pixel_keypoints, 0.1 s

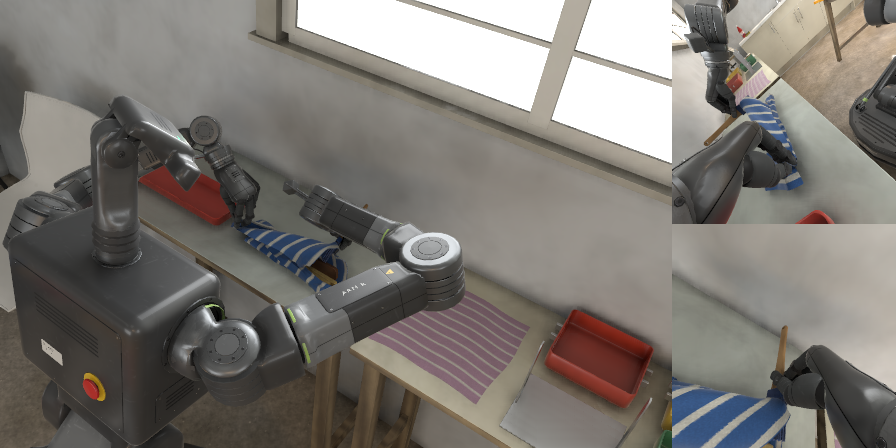R 13 43 1367, -9 69 72, 65 -50 56, 0, tips 35 59 116, 17 55 124, 5 37 116, -10 43 56, -22 42 51. L -231 -8 1433, -2 79 61, -75 -42 51, 0, tips 13 -45 124, 25 -51 126, 7 -54 127, -10 -43 56, -22 -42 51. Base. Camera 1757, 7 -77 -64

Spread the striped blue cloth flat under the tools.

R510469500502529499507521500t487519487i503484493r500500500l500500500 L399430502401490502406495502t507461477i492523488m496524485r500500500l500500500 B500500500
